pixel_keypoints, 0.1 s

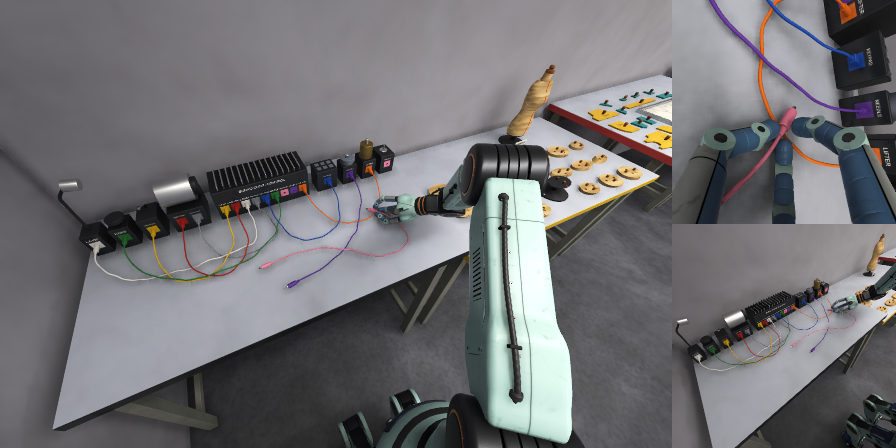R 153 -48 931, -73 5 68, 19 -94 27, 13, tips 0 -13 146, 15 8 147, -12 7 147. Base. Camera 681, 0 -67 -75

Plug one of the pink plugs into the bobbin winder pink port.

R573474500541487498542470502i500500500m500500500
